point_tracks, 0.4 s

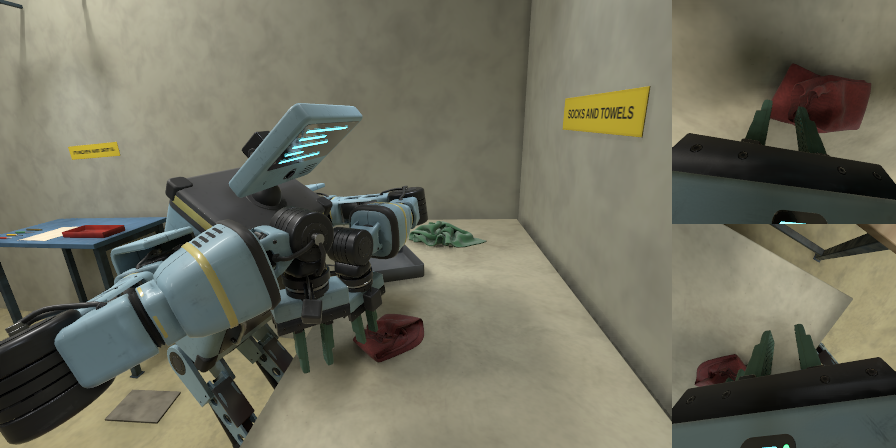R -31 212 525, 9 96 28, -92 18 -34, 28. L 67 231 722, 19 91 37, 67 -40 62, 31. Base. Camera 1326, -9 -96 -28
0: (306.9, 288.9, 0.492)
1: (329.6, 353.1, 0.534)
2: (300.7, 363.0, 0.517)
10: (356.4, 283.3, 0.677)
11: (373.0, 323.4, 0.737)
12: (358.5, 337.5, 0.706)
base: (0.000, 0.000, 0.000)

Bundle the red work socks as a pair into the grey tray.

0: (306.9, 288.6, 0.492)
1: (329.7, 352.8, 0.534)
2: (300.8, 362.7, 0.517)
10: (362.6, 271.9, 0.686)
11: (384.6, 306.5, 0.761)
12: (357.3, 332.5, 0.700)
